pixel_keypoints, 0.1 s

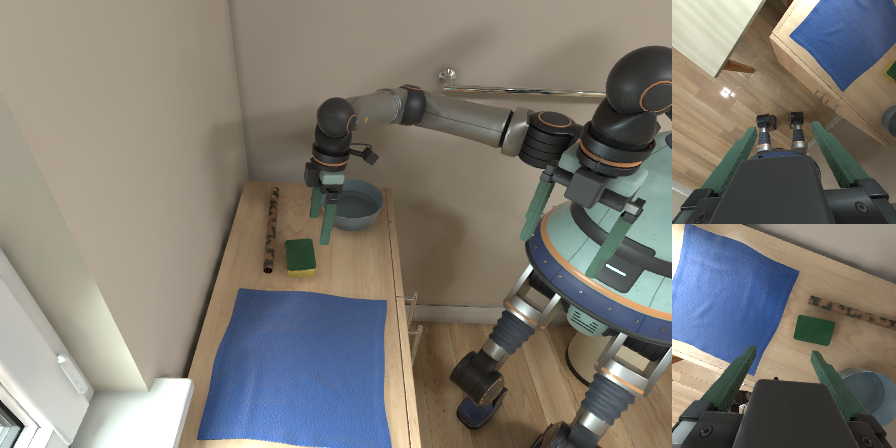R -33 2 897, -15 81 57, -26 -59 77, 80. L 294 33 587, -4 75 66, -69 -50 52, 80. Camera 768, 3 -75 -66

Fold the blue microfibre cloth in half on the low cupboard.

R489424480483526487472478484 L760424500
